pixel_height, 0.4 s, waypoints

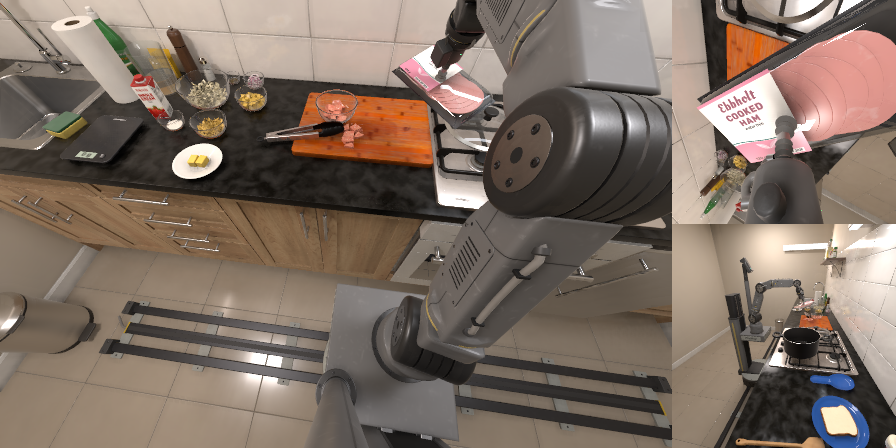R 239 284 554, 4 93 36, 37 32 -87, 0. Base. Camera 534, 0 86 50, 100 0 0

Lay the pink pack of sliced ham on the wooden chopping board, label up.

R440076251500500500500 B500528499
